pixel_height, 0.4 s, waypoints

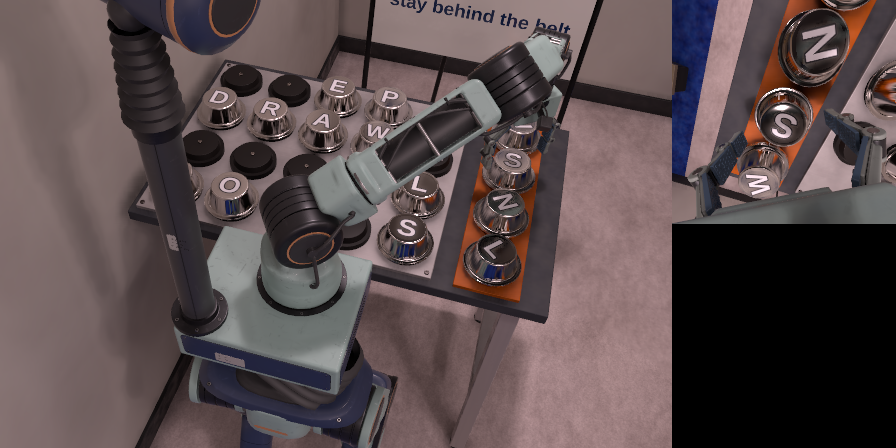R 412 1055 1069, 0 100 0, -93 0 -36, 126. Base. Camera 1127, 2 77 64, 100 -3 0

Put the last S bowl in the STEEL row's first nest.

R508170024500498500500 B500500500
